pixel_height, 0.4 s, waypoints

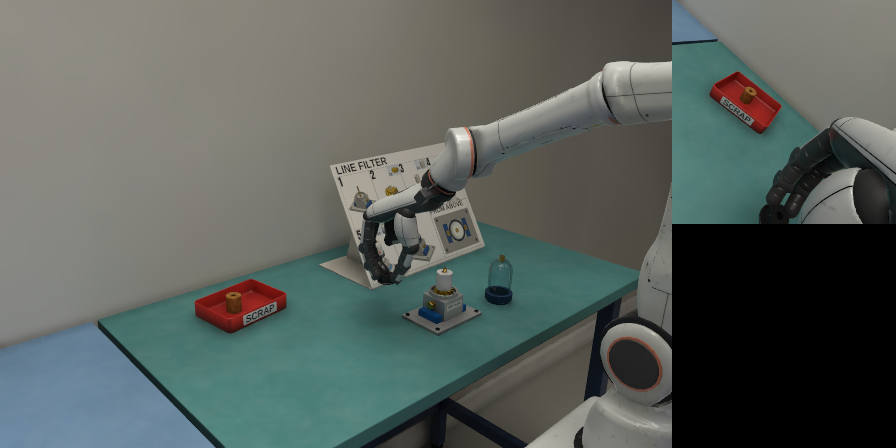R 102 483 1110, -3 100 3, -77 -4 64, 17, tips 22 47 176, 34 85 177, 8 86 177, -14 60 80, -31 60 72. Base. Camera 614, 0 33 94, 100 0 0

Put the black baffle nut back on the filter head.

R401254159500453500485t501517495i498492497m500491497r500500500l501499500 B500500500
